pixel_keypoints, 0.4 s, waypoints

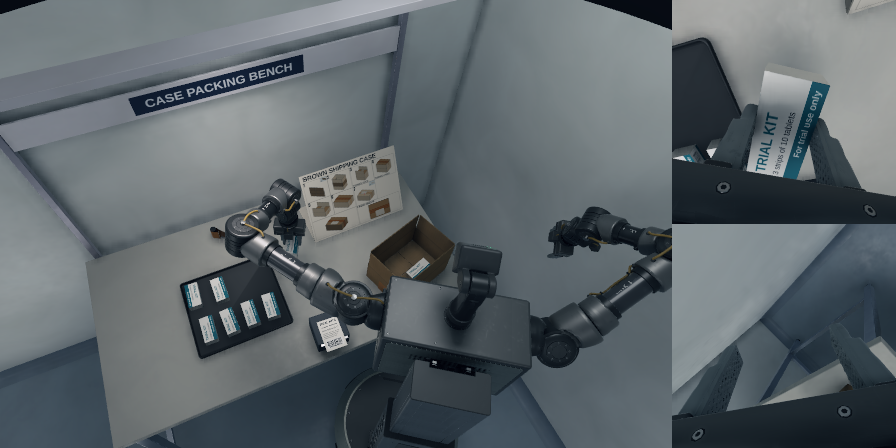R 753 67 1592, 6 21 98, -19 96 -19, 80. L -165 66 1728, 2 58 81, 100 5 -6, 46. Base. Camera 1649, 2 -55 -83

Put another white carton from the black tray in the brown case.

R729518500716507500713548500 L493485482502517479488512485 B500500500
